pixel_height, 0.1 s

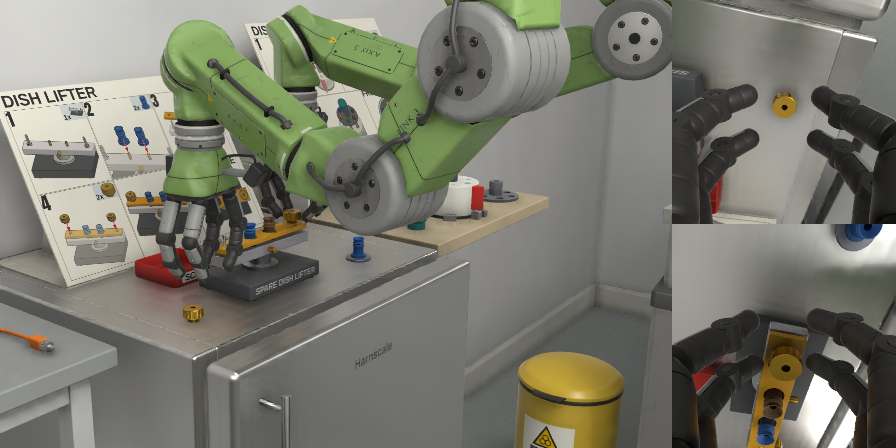R -56 330 1283, 0 100 0, 92 1 -40, 32, tips 18 -24 147, 18 24 146, -18 24 146, -18 -24 146. L -163 343 1049, 0 100 0, -46 0 -89, 37, tips 18 26 146, 18 -26 146, -18 -27 146, -18 26 147. Base. Camera 422, 0 27 96, 100 -1 0

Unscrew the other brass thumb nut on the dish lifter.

R300209091500555500501t500500500i500500500m500500500r500499500 L203263080500500500501t500500500i500500500m500500500r500501500 B500500500
